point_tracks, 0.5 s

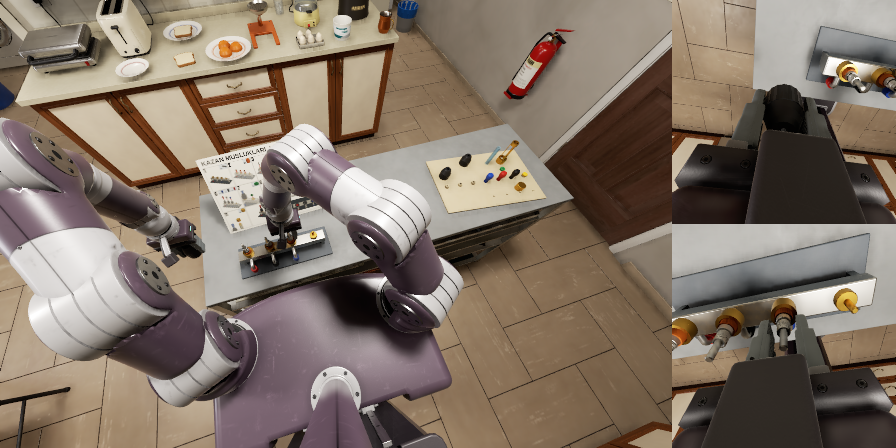R -157 40 840, 0 46 89, 96 -25 13, 27. L -412 73 715, 0 46 89, 96 -25 13, 42. Base. Camera 1714, 0 -46 -89
0: (281.8, 217.7, 0.734)
1: (281.5, 236.6, 0.837)
2: (295.2, 233.1, 0.843)
10: (165.9, 230.3, 0.608)
11: (202.3, 245.7, 0.719)
12: (180.0, 251.3, 0.711)
base: (0.000, 0.000, 0.000)

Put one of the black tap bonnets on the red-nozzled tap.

0: (280.0, 213.1, 0.709)
1: (279.8, 233.2, 0.813)
2: (294.0, 229.6, 0.819)
10: (168.8, 229.8, 0.610)
11: (204.1, 245.4, 0.720)
12: (182.9, 250.7, 0.713)
